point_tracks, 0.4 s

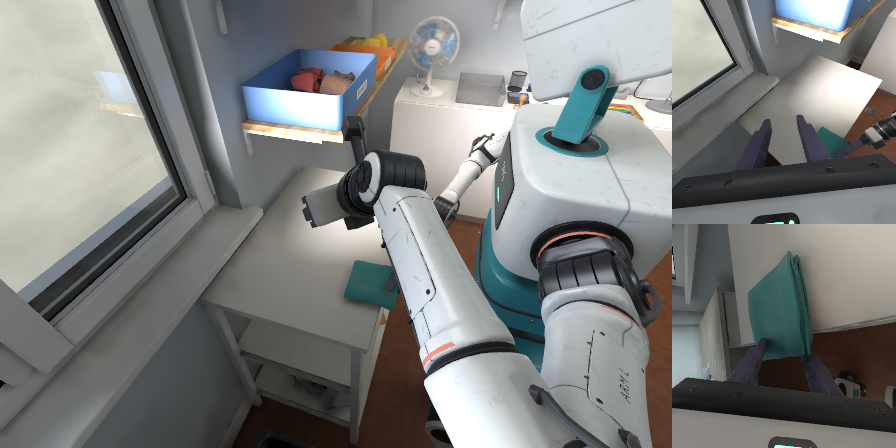R 163 179 938, -52 85 2, 46 26 85, 60. L -26 -28 610, -34 8 94, 88 -34 34, 44. Base. Camera 1545, -2 -75 -66
0: (414.7, 250.1, 0.935)
1: (387.9, 284.8, 0.904)
2: (396.8, 287.6, 0.972)
10: (344.7, 198.2, 0.497)
11: (336.3, 202.5, 0.621)
12: (305.2, 213.7, 0.599)
base: (0.000, 0.000, 0.000)

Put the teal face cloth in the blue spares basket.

0: (416.5, 247.7, 0.937)
1: (391.0, 282.6, 0.914)
2: (397.5, 284.8, 0.965)
